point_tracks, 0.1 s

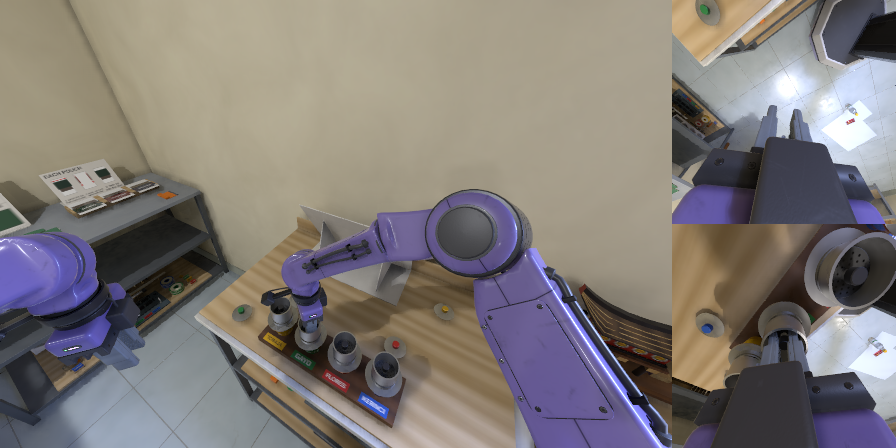R -70 266 616, 0 81 58, 37 54 -76, 14. L -354 220 397, 0 81 58, 32 55 -77, 21. Base. Camera 713, 0 -81 -58
0: (305.6, 294.6, 0.547)
1: (307.0, 317.8, 0.629)
2: (310.7, 329.0, 0.603)
10: (84.4, 309.9, 0.327)
11: (123.8, 363.9, 0.381)
12: (132.7, 340.1, 0.413)
base: (0.000, 0.000, 0.000)

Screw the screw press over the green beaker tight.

0: (305.8, 294.7, 0.548)
1: (306.3, 315.6, 0.636)
2: (311.6, 331.7, 0.599)
10: (85.2, 309.7, 0.328)
11: (124.3, 363.6, 0.382)
12: (133.2, 339.9, 0.414)
